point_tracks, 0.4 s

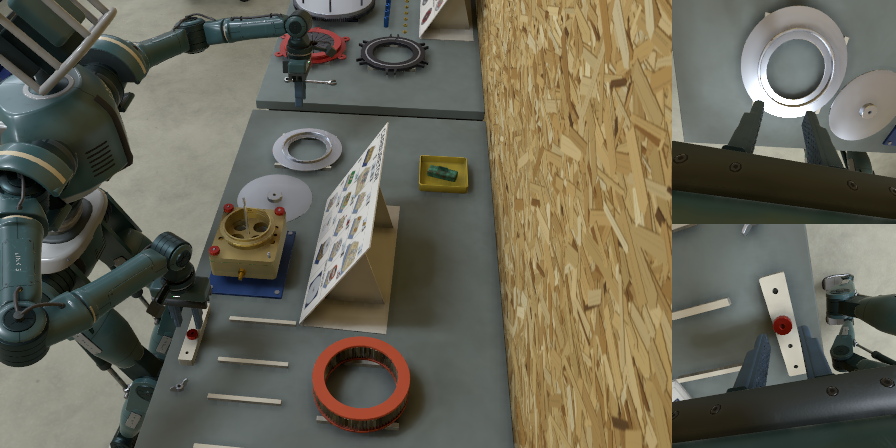R -309 203 1436, 1 73 69, -99 -8 10, 33. L -98 -348 1901, -1 84 55, -10 54 -83, 43. Base. Camera 2019, -1 -73 -68
0: (178.1, 281.8, 1.353)
1: (199.8, 321.3, 1.433)
2: (175.4, 318.9, 1.438)
10: (298.6, 55.6, 1.836)
11: (297.9, 102.1, 1.875)
12: (301.3, 93.2, 1.928)
base: (0.000, 0.000, 0.000)

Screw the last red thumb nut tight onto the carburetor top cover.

0: (179.4, 287.8, 1.362)
1: (201.1, 326.3, 1.443)
2: (176.6, 324.3, 1.447)
10: (298.7, 55.7, 1.836)
11: (297.9, 102.2, 1.875)
12: (301.3, 93.3, 1.928)
